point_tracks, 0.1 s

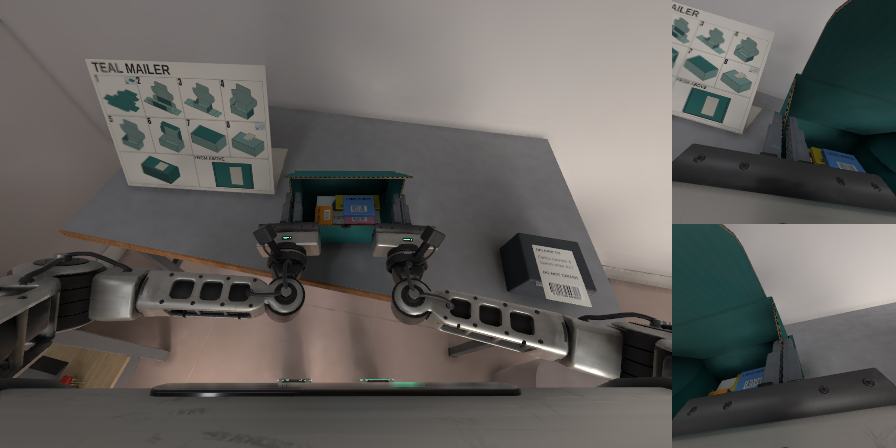R 130 -48 511, 5 -83 55, 100 6 0, 2. L -88 -51 513, -2 -84 55, 100 -4 -2, 8. Base. Head 0 56. Camera 521, 0 -56 -83
0: (403.9, 251.9, 0.444)
1: (392.4, 199.8, 0.511)
2: (402.8, 200.4, 0.511)
10: (287.9, 250.0, 0.447)
11: (299.5, 198.3, 0.512)
12: (286.2, 198.8, 0.513)
base: (0.000, 0.000, 0.000)
head: (-0.002, 0.978)

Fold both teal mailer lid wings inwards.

0: (403.9, 251.1, 0.444)
1: (392.9, 199.5, 0.511)
2: (402.5, 200.0, 0.511)
10: (286.3, 250.4, 0.446)
11: (301.1, 198.8, 0.513)
12: (282.0, 199.6, 0.514)
